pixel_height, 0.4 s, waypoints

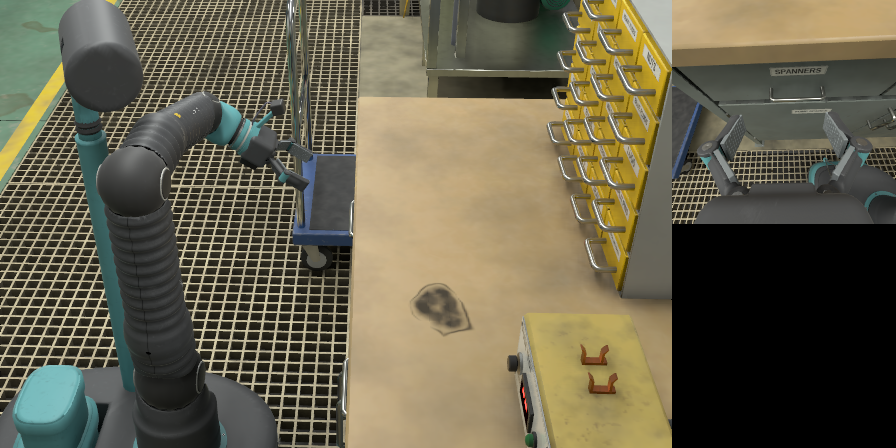R -58 916 1496, 85 53 -3, -4 0 -100, 96. Camera 1044, 0 57 82, 100 0 0

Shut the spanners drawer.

done
